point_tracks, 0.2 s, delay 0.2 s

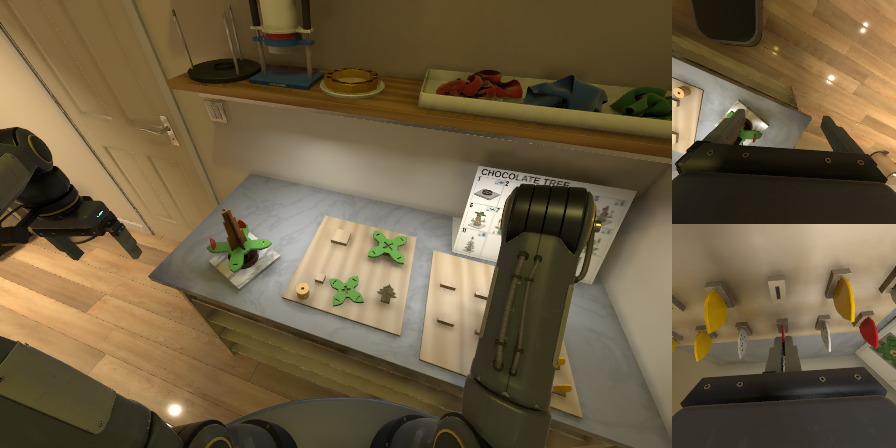R 582 246 708, 54 71 44, 34 -67 66, 2. L -473 58 534, 0 70 71, -100 2 -2, 110. Base. Camera 1585, 0 -70 -71
0: (540.5, 286.9, 0.655)
1: (549.8, 317.4, 0.701)
2: (548.2, 310.0, 0.716)
10: (60.6, 207.8, 0.449)
11: (72.0, 252.1, 0.533)
12: (136.4, 250.9, 0.535)
base: (0.000, 0.000, 0.000)

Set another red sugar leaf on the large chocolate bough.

0: (542.7, 285.3, 0.648)
1: (552.1, 316.6, 0.693)
2: (550.2, 308.3, 0.710)
